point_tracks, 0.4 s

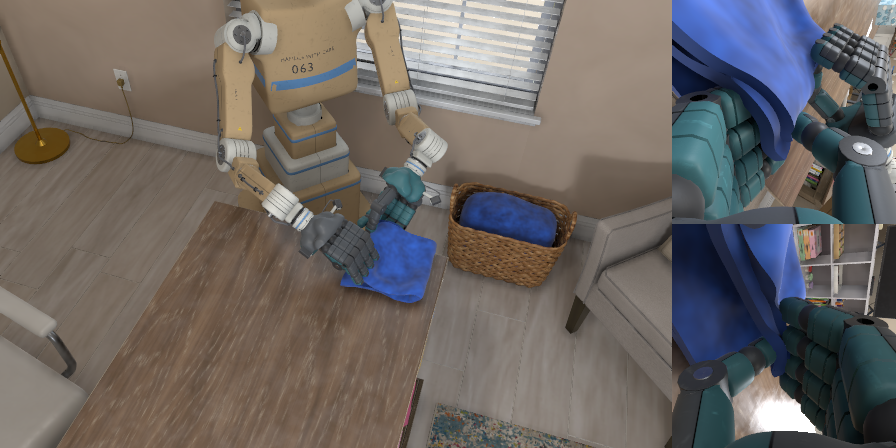R 66 108 1654, 78 62 6, 36 -37 -86, 0, tips 0 -18 180, 43 6 183, 14 6 183, -14 6 183, -43 6 183. L 106 6 1740, -56 83 -2, -34 -26 -90, 0, tips 0 16 180, 43 -10 184, 14 -10 184, -14 -10 184, -43 -10 184. Camera 2145, 0 -68 -73
0: (324.0, 236.3, 1.647)
1: (359.1, 266.1, 1.663)
2: (362.1, 263.7, 1.646)
3: (0.000, -0.018, 0.180)
4: (0.043, 0.006, 0.183)
5: (0.014, 0.006, 0.183)
6: (-0.014, 0.006, 0.183)
7: (-0.043, 0.006, 0.183)
10: (399.0, 188.6, 1.743)
11: (373.1, 224.1, 1.731)
12: (375.3, 226.1, 1.749)
13: (0.000, 0.016, 0.180)
14: (0.043, -0.010, 0.184)
15: (0.014, -0.010, 0.184)
16: (-0.014, -0.010, 0.184)
17: (-0.043, -0.010, 0.184)

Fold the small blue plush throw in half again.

0: (321.3, 237.9, 1.650)
1: (355.9, 267.6, 1.669)
2: (359.2, 265.2, 1.653)
3: (0.000, 0.006, 0.168)
4: (0.043, -0.005, 0.178)
5: (0.014, -0.005, 0.178)
6: (-0.014, -0.005, 0.178)
7: (-0.043, -0.005, 0.178)
10: (395.6, 189.8, 1.752)
11: (369.7, 225.2, 1.742)
12: (372.0, 227.0, 1.760)
13: (0.000, 0.004, 0.176)
14: (0.043, -0.003, 0.181)
15: (0.014, -0.003, 0.181)
16: (-0.014, -0.003, 0.181)
17: (-0.043, -0.003, 0.181)
